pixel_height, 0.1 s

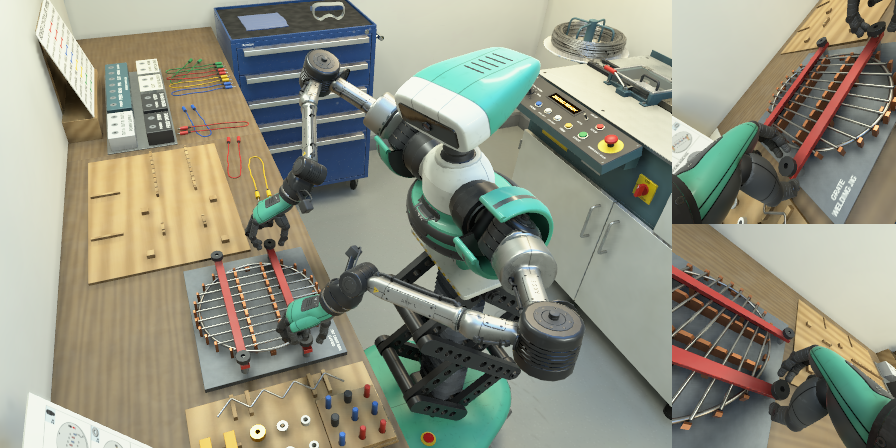R -153 900 1046, 0 100 0, -99 0 -14, 39, tips 15 20 124, 24 74 125, 6 73 125, -10 40 62, -21 39 56. L -49 898 745, 0 100 0, 99 0 -12, 39, tips 15 -19 124, 24 -74 125, 6 -74 126, -10 -41 62, -22 -39 57. Base. Camera 965, 1 63 78, 100 -1 0

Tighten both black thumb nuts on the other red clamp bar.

R269241065500449501500t500500500i500500500m500500500r500500502l500501502 L305336067499449500501t500500500i500501500m500500500r500501503l500500501 B500500500
